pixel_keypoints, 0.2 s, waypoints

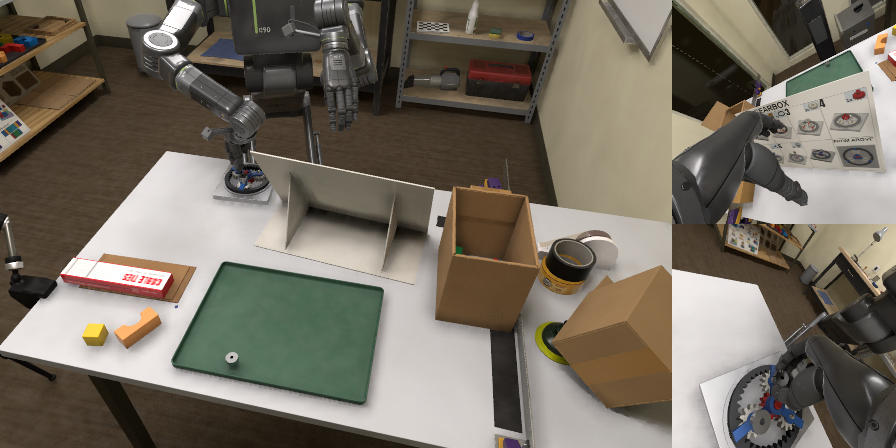R -288 -177 1379, -2 74 67, -46 -60 65, 20, tips 15 28 124, 24 63 125, 6 64 125, -10 40 66, -22 39 59. L -10 -263 1127, -2 74 68, -17 -67 72, 96, tips 15 12 123, 21 -106 124, 4 -106 125, -13 -107 122, -28 -104 102. Base. Camera 871, 2 -74 -67

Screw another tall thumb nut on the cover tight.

R396355501401413502401404499t500501500i500498500m500499500r500500500l501500499 L496262500491317500499353500 B500500500
